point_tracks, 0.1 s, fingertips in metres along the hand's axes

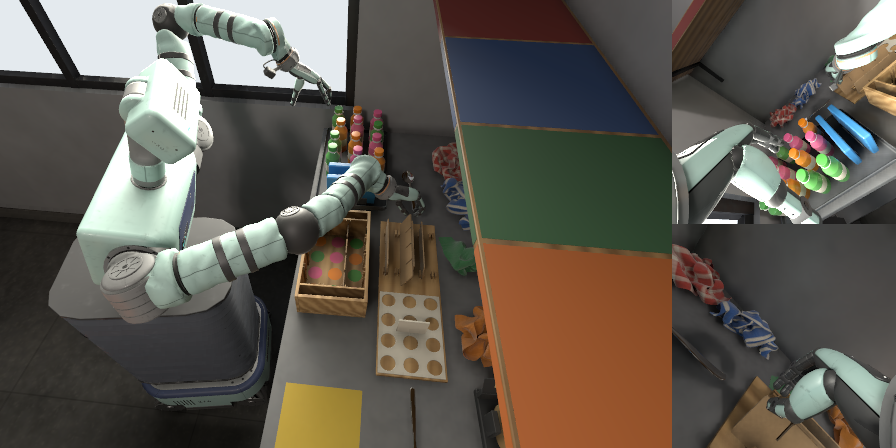R 210 -35 1043, 25 63 73, 96 -9 -26, 12, tips 13 27 104, 17 51 106, 4 52 105. L -72 -344 1046, -1 63 77, -100 4 -5, 81, tips 13 10 103, 18 -89 104, 3 -90 105. Base. Camera 1645, 1 -63 -77
0: (404.8, 180.3, 0.955)
1: (404.1, 211.3, 1.047)
2: (415.4, 210.2, 1.038)
3 thumb: (0.013, 0.027, 0.104)
4 index: (0.017, 0.051, 0.106)
5 middle: (0.004, 0.052, 0.105)
10: (307.5, 59.7, 0.953)
11: (291.7, 101.6, 1.043)
12: (327.3, 100.7, 1.048)
13 thumb: (0.013, 0.010, 0.103)
14 index: (0.018, -0.089, 0.104)
15 middle: (0.003, -0.090, 0.105)
base: (0.000, 0.000, 0.000)

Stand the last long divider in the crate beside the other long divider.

0: (404.0, 183.2, 0.962)
1: (403.3, 213.7, 1.054)
2: (414.6, 212.7, 1.046)
10: (307.5, 59.8, 0.953)
11: (291.7, 101.7, 1.043)
12: (327.4, 100.7, 1.048)
